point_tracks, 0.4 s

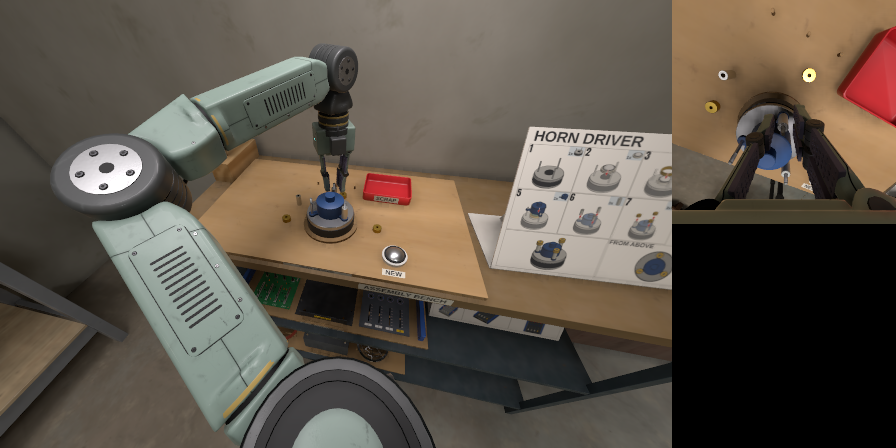R -5 -106 576, 0 71 70, 96 -18 19, 23. Base. Camera 437, 0 -71 -70
0: (332.5, 136.0, 0.492)
1: (324.7, 183.2, 0.572)
2: (341.0, 180.6, 0.580)
base: (0.000, 0.000, 0.000)

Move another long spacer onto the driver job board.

0: (332.4, 139.5, 0.498)
1: (324.8, 185.8, 0.578)
2: (340.9, 183.2, 0.586)
